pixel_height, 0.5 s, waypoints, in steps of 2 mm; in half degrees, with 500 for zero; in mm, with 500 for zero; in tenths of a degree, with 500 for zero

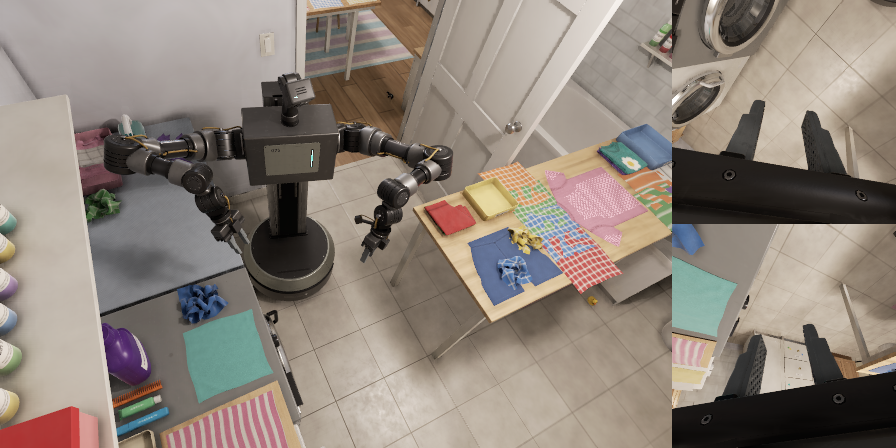R -220 1168 679, 41 87 -28, 43 8 90, 38. L 228 1206 683, -20 95 -24, 61 31 73, 38. Base. Camera 2238, 8 83 56, 100 -9 0

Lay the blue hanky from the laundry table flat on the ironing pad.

R241244535500500500500 L366255516 B500500623
